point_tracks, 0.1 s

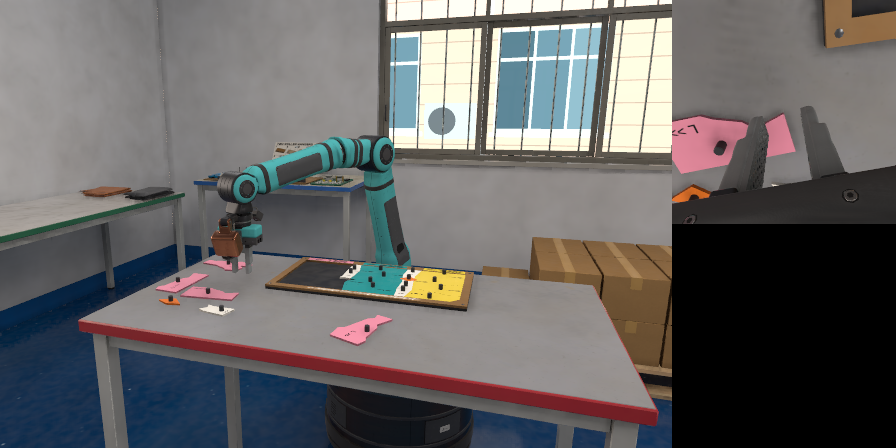R -258 122 1368, 1 98 21, 97 4 -22, 28. Base. Camera 477, 0 -98 -21
0: (238.6, 224.6, 1.342)
1: (232.8, 266.8, 1.373)
2: (249.2, 267.8, 1.362)
base: (0.000, 0.000, 0.000)

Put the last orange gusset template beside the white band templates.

0: (206.6, 229.3, 1.309)
1: (200.7, 272.5, 1.339)
2: (217.9, 273.3, 1.331)
